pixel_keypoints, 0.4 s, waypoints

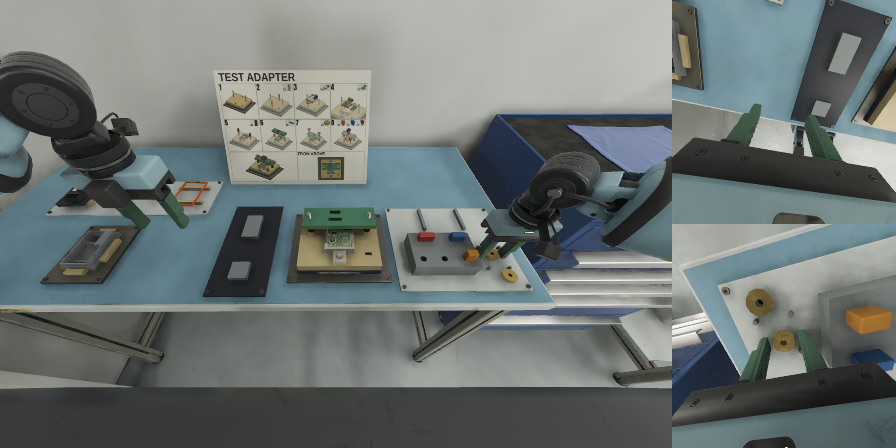R 358 65 512, 0 64 77, -100 0 0, 40. L -314 -6 404, 0 64 77, 100 0 1, 62. Base. Head 0 50. Camera 1308, 0 -64 -77

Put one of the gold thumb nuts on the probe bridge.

R688489503659541502651541501 L276411499349493500303494499 B500500500 E500499
